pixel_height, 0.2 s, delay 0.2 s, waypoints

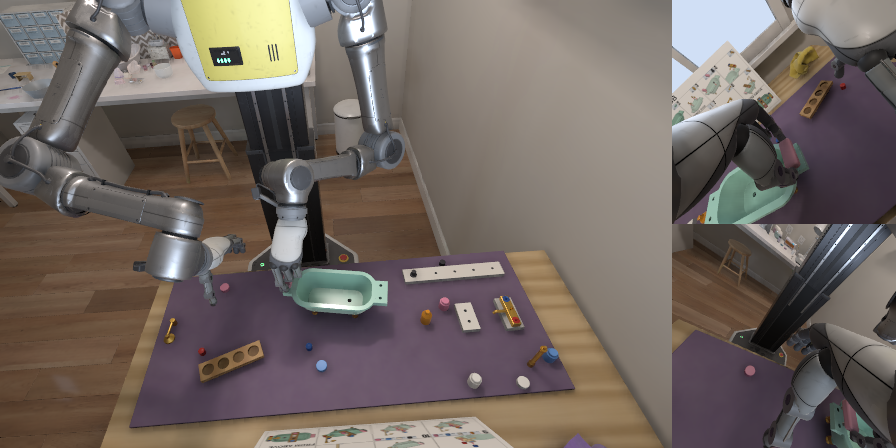R -304 657 481, 0 100 0, 14 0 99, 104, tips 7 -22 127, 25 124 128, 6 125 128, -11 125 125. L -145 653 468, 0 100 0, 11 0 99, 29, tips 14 -20 134, 16 -81 135, 7 -49 68, -11 -47 60. Base. Camera 780, -4 72 69, 100 5 0

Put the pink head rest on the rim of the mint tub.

R221274123t499499500m500500500r500500500 L287277121500499500485t500488498i501512498m500500500r500500500 B500500500
